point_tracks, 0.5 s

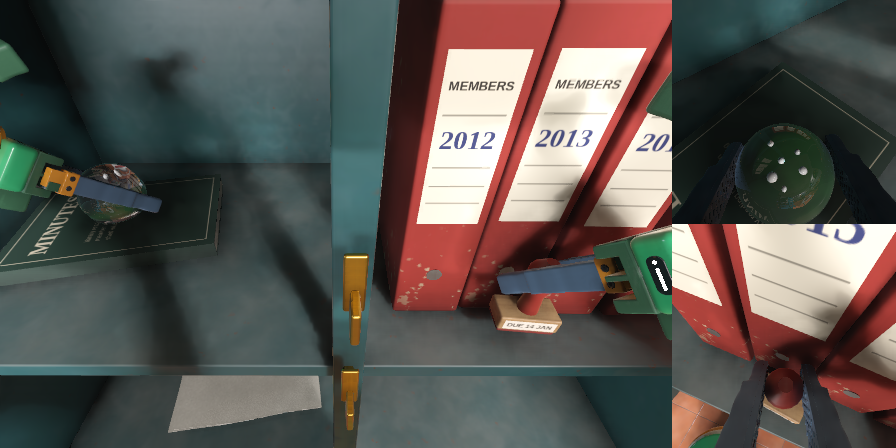R 169 47 295, -20 23 95, 95 -19 25, 26. L -255 -37 417, 35 17 92, 87 30 -39, 69. Head 0 38. Camera 606, 0 -79 -61
0: (698.9, 257.9, 0.181)
1: (507.9, 283.0, 0.289)
2: (550.8, 270.7, 0.301)
10: (4.8, 159.8, 0.306)
11: (150.7, 203.3, 0.399)
12: (105.0, 183.9, 0.434)
head: (0.001, 0.658)

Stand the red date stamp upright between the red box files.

0: (698.1, 257.4, 0.181)
1: (520.0, 279.2, 0.293)
2: (538.5, 273.8, 0.298)
10: (18.7, 166.4, 0.320)
11: (153.0, 204.7, 0.418)
12: (111.7, 188.1, 0.446)
